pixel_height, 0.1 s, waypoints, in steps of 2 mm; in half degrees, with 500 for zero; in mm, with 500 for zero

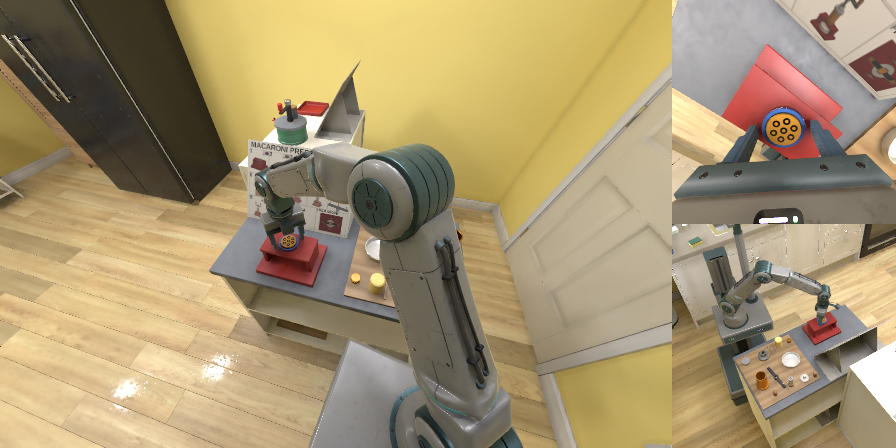R -147 550 431, 0 100 0, 89 0 45, 75. Camera 1465, 0 74 67, 100 0 0

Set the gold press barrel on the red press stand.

R288233472500500500500
